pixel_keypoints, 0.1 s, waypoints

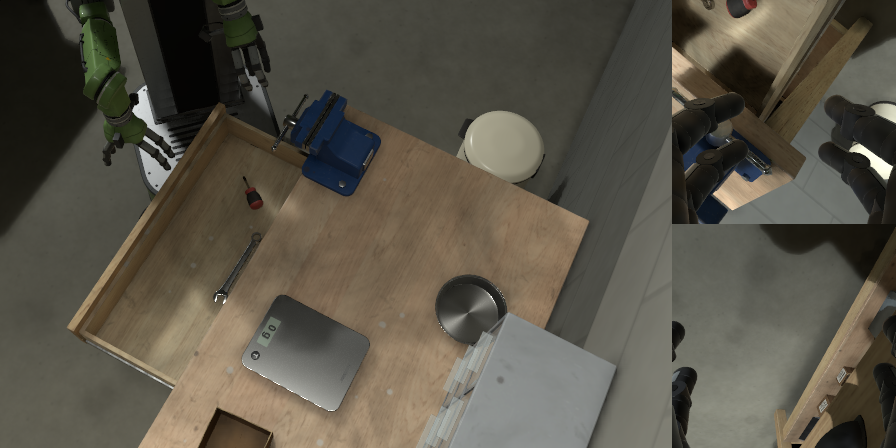R -472 -159 1821, 7 53 85, 99 8 -13, 126, tips 18 -74 147, 18 74 147, -18 74 147, -18 -74 147. L -176 -333 1709, 26 76 59, 1 -62 79, 52, tips 18 34 147, 18 -34 147, -18 -34 147, -18 34 146. Camera 1698, 6 -37 -93

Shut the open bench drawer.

R290355514277399514333409510t500500500i500500500m500500500r500500500 L403205500423266502420290499t500501500i500500500m500500501r500500500
